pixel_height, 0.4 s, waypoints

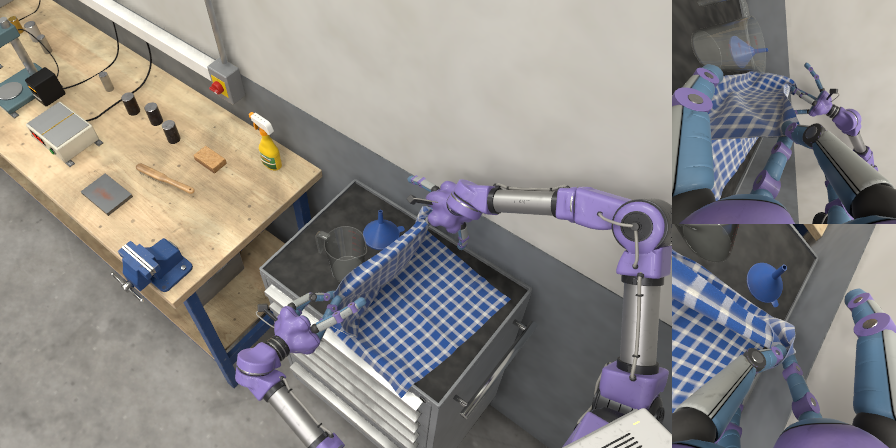R 176 1421 1063, -19 84 50, 80 -16 57, 0, tips 0 -9 181, 115 0 177, 1 7 182, -115 0 177. L -114 1414 793, 67 14 73, -40 -76 52, 0, tips 0 9 181, 115 0 177, -9 -2 180, -116 0 177. Camera 1640, -6 81 59, 100 7 0

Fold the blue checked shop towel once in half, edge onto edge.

R447229178491502486500t500518489i501500499m498475486r500500500 L344318185512513505501t500483489i500500500m509521487r500500500
